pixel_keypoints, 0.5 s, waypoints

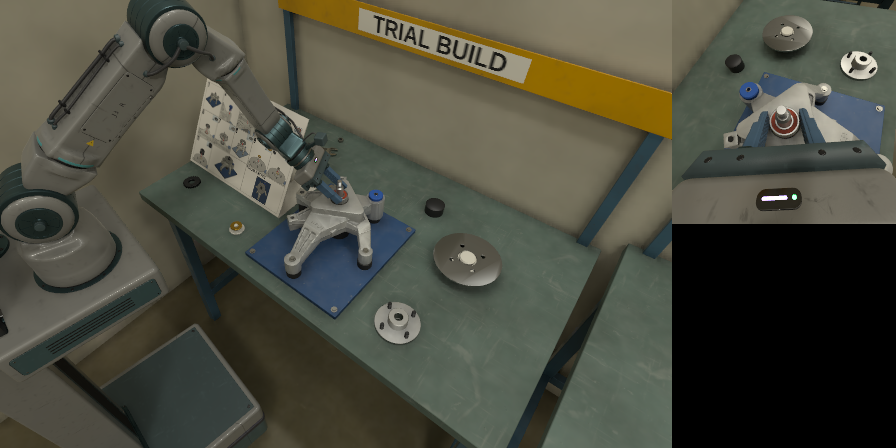R 8 -82 1056, 69 61 40, -25 71 -66, 43. Base. Camera 882, 1 -68 -73

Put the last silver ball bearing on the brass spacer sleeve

R469405501506434510498470492 B500500500
